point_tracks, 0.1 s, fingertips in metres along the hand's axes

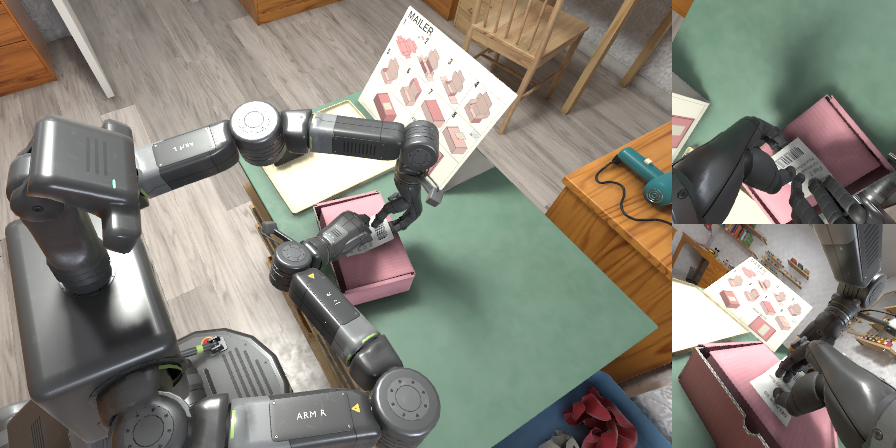R 42 23 924, 36 18 91, 62 -78 -9, 14, tips 15 34 123, 24 63 125, 7 62 125, -10 40 66, -21 39 60. L 102 3 920, -67 56 49, -70 -27 -66, 19, tips 15 -30 124, 24 -63 125, 6 -67 125, -10 -40 60, -22 -40 54. Base. Camera 876, 0 -55 -84
0: (334.2, 223.5, 0.815)
1: (349.0, 238.8, 0.926)
2: (358.5, 227.2, 0.923)
3 thumb: (0.015, 0.034, 0.123)
4 index: (0.024, 0.063, 0.125)
5 middle: (0.007, 0.062, 0.125)
6 ring: (-0.010, 0.040, 0.066)
7 little: (-0.021, 0.039, 0.060)
10: (422.5, 192.3, 0.861)
11: (375.2, 222.1, 0.907)
12: (386.3, 226.7, 0.933)
13 thumb: (0.015, -0.030, 0.124)
14 index: (0.024, -0.063, 0.125)
15 middle: (0.006, -0.067, 0.125)
16 ring: (-0.010, -0.040, 0.060)
17 little: (-0.022, -0.040, 0.054)
base: (0.000, 0.000, 0.000)

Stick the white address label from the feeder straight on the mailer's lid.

0: (334.5, 224.6, 0.817)
1: (347.4, 242.2, 0.929)
2: (360.2, 226.5, 0.925)
3 thumb: (0.015, 0.022, 0.126)
4 index: (0.023, 0.062, 0.126)
6 ring: (-0.009, 0.040, 0.066)
10: (423.8, 191.0, 0.859)
11: (376.5, 221.2, 0.905)
12: (388.3, 226.0, 0.932)
14 index: (0.024, -0.065, 0.125)
15 middle: (0.006, -0.066, 0.125)
16 ring: (-0.010, -0.039, 0.063)
17 little: (-0.021, -0.038, 0.057)
